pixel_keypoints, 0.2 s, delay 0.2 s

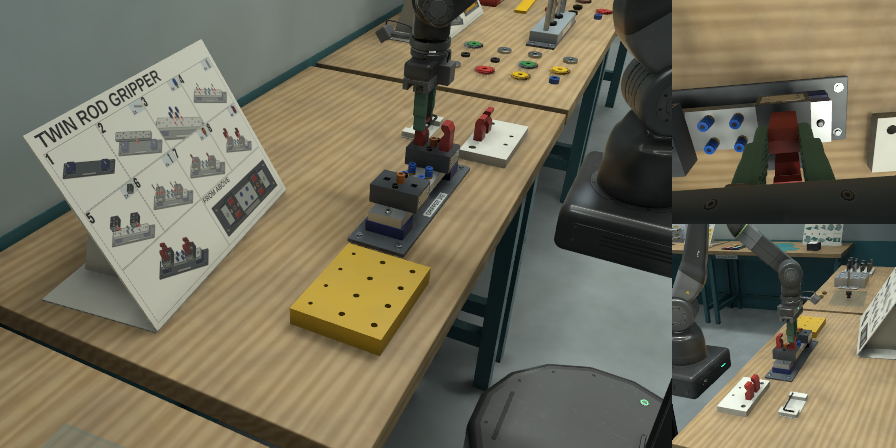R 157 -186 1220, -2 85 53, 46 -47 76, 25. Base. Camera 616, 1 -85 -53

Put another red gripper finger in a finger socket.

R591253503583353511587347495 B500500500
